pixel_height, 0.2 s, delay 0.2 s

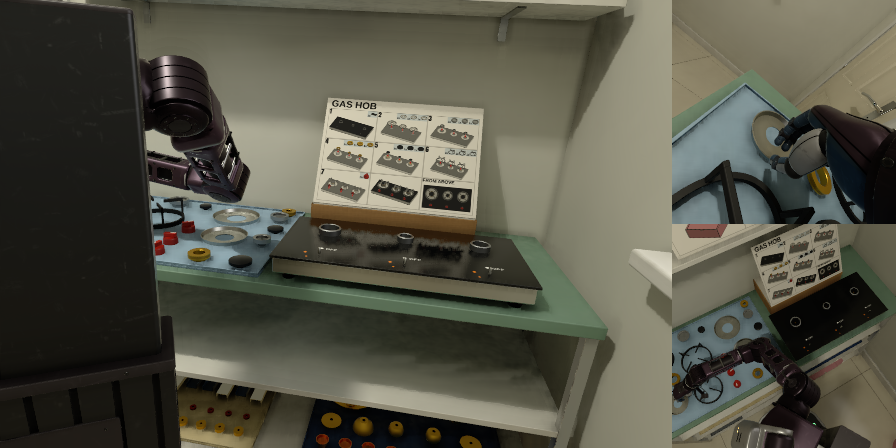R -600 374 1002, -13 99 4, -96 -14 24, 13, tips 13 27 104, 19 52 105, 5 52 105, -9 34 55, -18 33 50. Base. Camera 417, 2 33 94, 100 -6 0

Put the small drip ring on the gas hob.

R082220040500500500503t499499501i501502501m500502501r500500501l500500501 B500500500
